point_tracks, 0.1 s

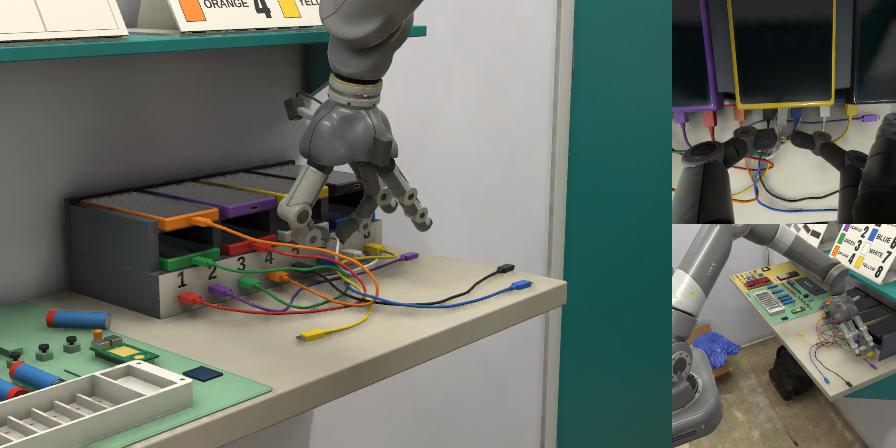R -5 19 1290, -14 90 41, 74 -18 65, 15, tips 0 -20 158, 30 124 157, 0 18 160, -30 125 157. Camera 352, -1 -98 -22
0: (345.1, 145.5, 1.241)
1: (319.7, 241.9, 1.278)
2: (341.5, 236.4, 1.301)
3: (0.000, -0.020, 0.158)
4: (0.030, 0.124, 0.157)
5: (0.000, 0.018, 0.160)
6: (-0.030, 0.125, 0.157)

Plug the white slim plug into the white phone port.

0: (345.3, 145.7, 1.240)
1: (322.6, 241.4, 1.281)
2: (339.1, 237.2, 1.298)
3: (0.000, -0.015, 0.158)
4: (0.030, 0.125, 0.157)
5: (0.000, 0.014, 0.160)
